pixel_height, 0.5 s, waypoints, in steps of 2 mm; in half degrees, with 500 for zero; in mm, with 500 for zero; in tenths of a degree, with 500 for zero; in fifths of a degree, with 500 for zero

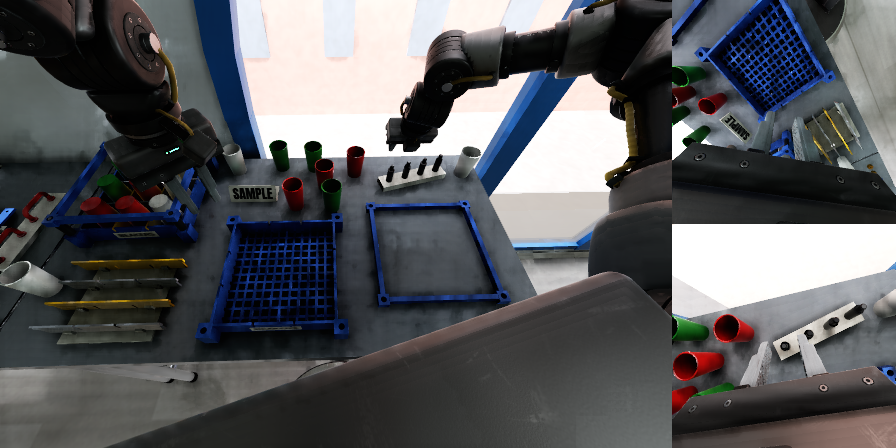R 176 445 581, -1 85 52, 100 -1 3, 38. L -208 299 262, 0 100 0, -73 0 -68, 26. Base. Head -17 54. Camera 1451, 0 81 58, 100 0 0

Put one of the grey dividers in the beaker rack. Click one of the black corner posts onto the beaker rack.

R393158478497500501500 L145253534500461500500 B500500500
